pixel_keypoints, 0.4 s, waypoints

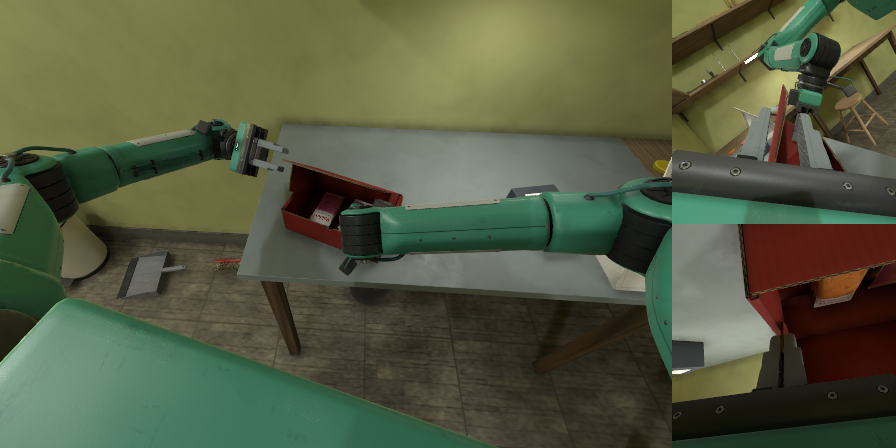R 109 -13 689, 32 -13 94, -89 -37 25, 2. L -120 -138 650, 81 32 -49, -28 95 15, 28. Base. Head 18 51. Camera 644, 0 -62 -78

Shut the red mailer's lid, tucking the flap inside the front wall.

R536498505556493501539484507 L408393494445419491447405496 B500500500
